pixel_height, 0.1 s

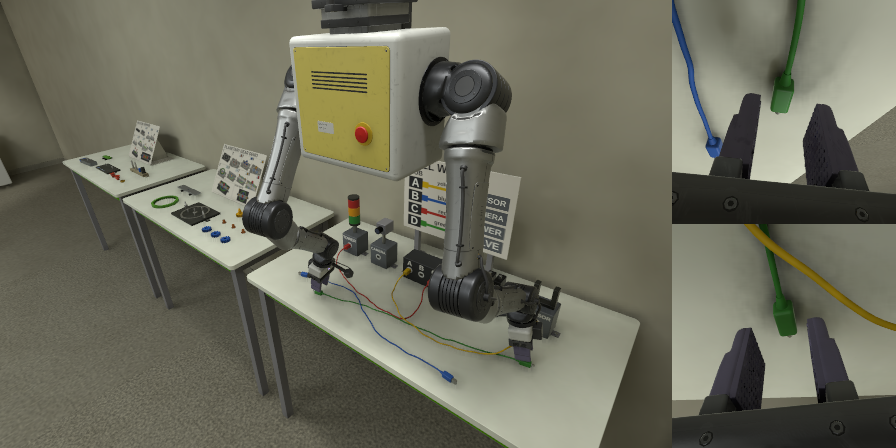R 462 825 760, 18 98 -11, 51 0 86, 35. L -111 826 1110, -18 98 11, -53 0 -85, 35. Base. Camera 876, -3 47 88, 100 6 0

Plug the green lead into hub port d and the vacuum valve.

R521354030500501501500 L320287030500500500500 B500500500
